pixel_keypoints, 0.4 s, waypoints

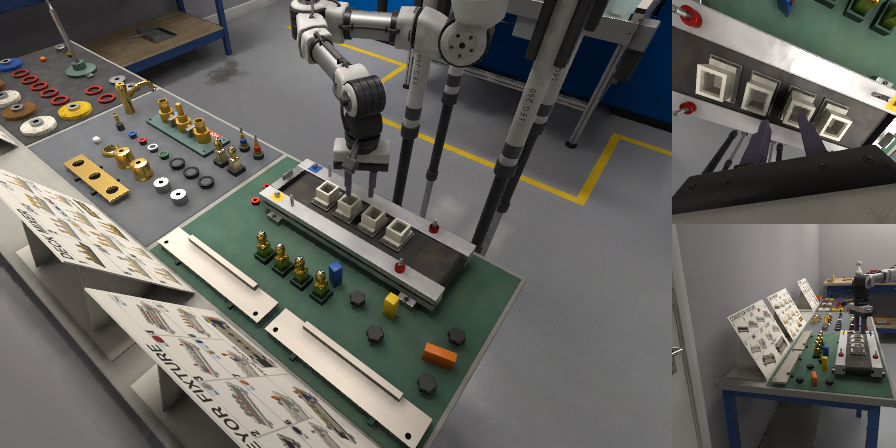R 53 -74 870, 1 69 73, -100 -6 7, 38. Base. Camera 715, 0 -69 -73

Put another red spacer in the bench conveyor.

R489371525501436528479439517 B500500500
